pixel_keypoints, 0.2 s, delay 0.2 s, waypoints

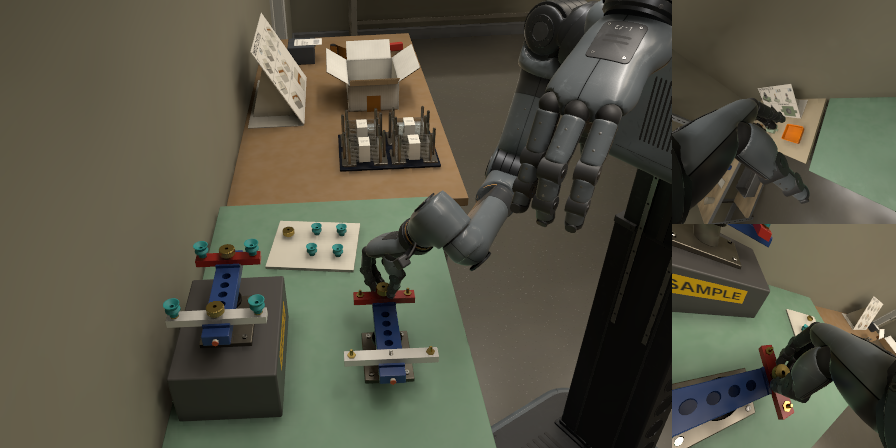R 88 117 1147, 4 82 57, -71 -38 59, 19, tips 18 27 124, 25 63 124, 6 62 124, -14 43 56. L 203 -44 544, 4 82 57, 65 -46 60, 96, tips 17 13 122, 29 -106 123, 6 -107 125, -18 -107 121. Base. Camera 875, -4 -81 -58

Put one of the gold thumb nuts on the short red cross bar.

R546514498558594503534589492t500496500i500503500m500503500r500500500 L752225501751386501695465502
